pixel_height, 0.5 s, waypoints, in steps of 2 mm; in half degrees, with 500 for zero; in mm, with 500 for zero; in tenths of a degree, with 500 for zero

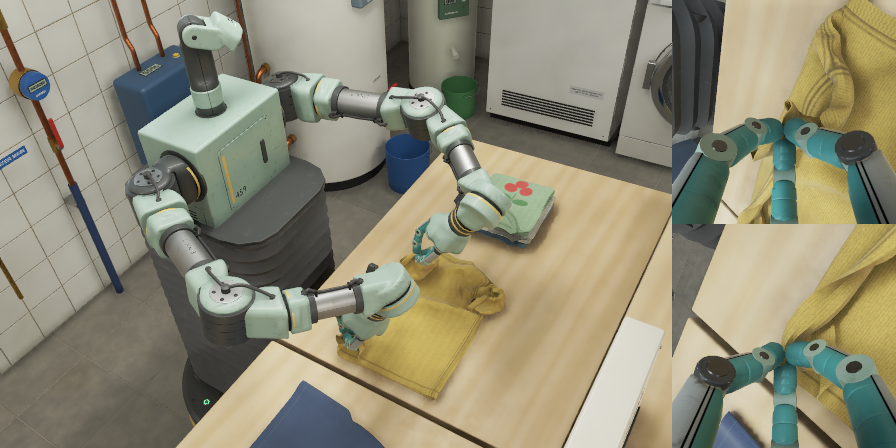R -74 1049 874, -38 85 35, 72 51 -47, 3, tips 0 -8 148, 9 5 147, -8 6 147. L 91 1016 1054, -49 81 33, 87 41 27, 3, tips 0 9 147, 7 -5 148, -9 -5 147. Base. Camera 1900, -6 65 75, 100 9 0

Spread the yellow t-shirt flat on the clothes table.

R343328427500500500497t500513493i486492492m514491492 L414245448501498499497t500488494i484510490m514508492 B500500500
